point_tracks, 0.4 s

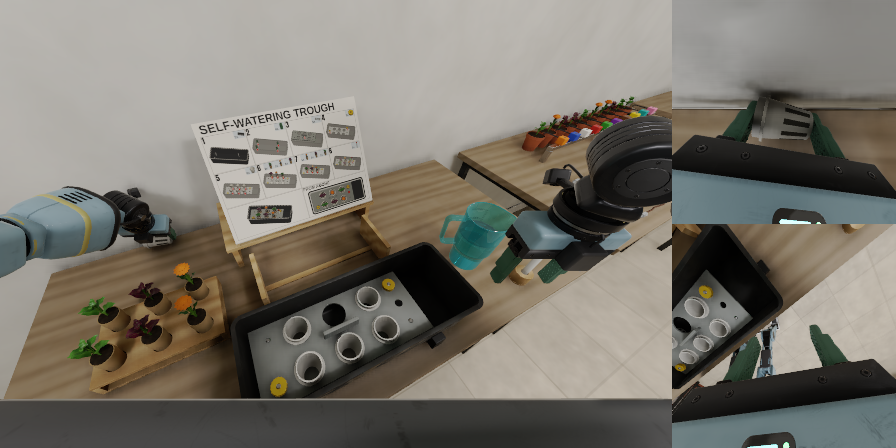R 303 82 395, 0 69 72, 100 0 0, 69. L -547 38 751, -27 35 90, 95 -4 30, 68. Base. Head 0 46. Camera 1412, 0 -70 -72
0: (574.5, 221.8, 0.308)
1: (494.4, 273.3, 0.395)
2: (549.5, 273.5, 0.395)
10: (140.2, 221.8, 0.643)
11: (174.0, 234.6, 0.764)
12: (140.6, 236.3, 0.737)
base: (0.000, 0.000, 0.000)
head: (-0.001, 0.799)

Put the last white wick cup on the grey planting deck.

0: (574.5, 221.7, 0.308)
1: (494.4, 273.3, 0.395)
2: (549.5, 273.4, 0.395)
10: (136.9, 219.6, 0.626)
11: (171.0, 233.0, 0.747)
12: (138.8, 234.6, 0.722)
